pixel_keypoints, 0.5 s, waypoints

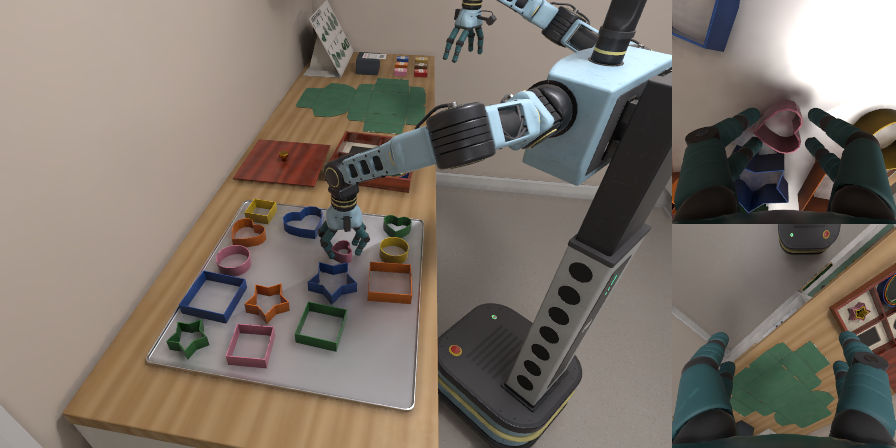R 416 -559 1374, 1 78 63, -78 40 -49, 112, tips 19 -66 131, 19 66 131, -19 66 131, -19 -66 131. L 19 59 1051, 0 78 63, 99 -11 13, 49, tips 19 33 131, 19 -33 131, -19 -33 131, -19 33 131. Base. Camera 1589, 0 -78 -63

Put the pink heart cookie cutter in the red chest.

R632184500638238500612250500 L507477501518532500495536501t500494500i500505500m500505500r500495500 B500500500
